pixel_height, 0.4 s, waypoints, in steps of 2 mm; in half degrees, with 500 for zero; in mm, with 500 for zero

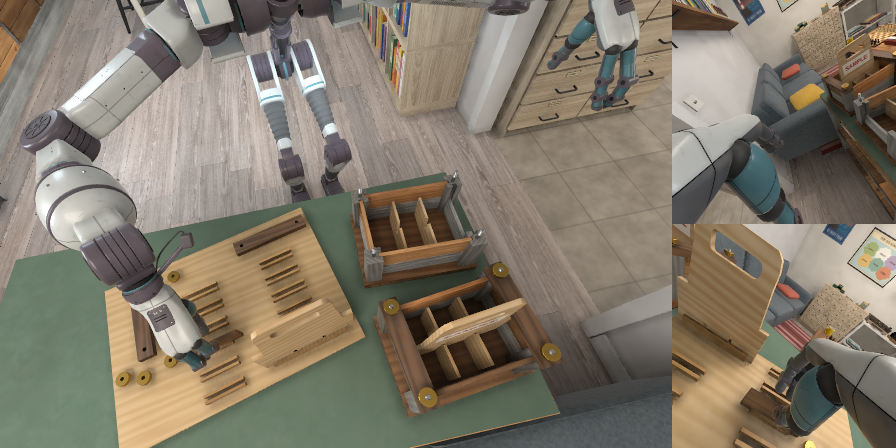R -327 684 131, 0 100 0, 43 0 -90, 19, tips 21 38 153, 34 78 155, 9 78 154. L 478 477 605, 1 100 0, -34 0 94, 119, tips 21 14 152, 30 -130 154, 6 -130 154. Camera 1523, -6 86 50, 100 7 0

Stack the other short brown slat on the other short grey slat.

R210339404500500500497t500503500i500496500m500497500 L576080523500501501500
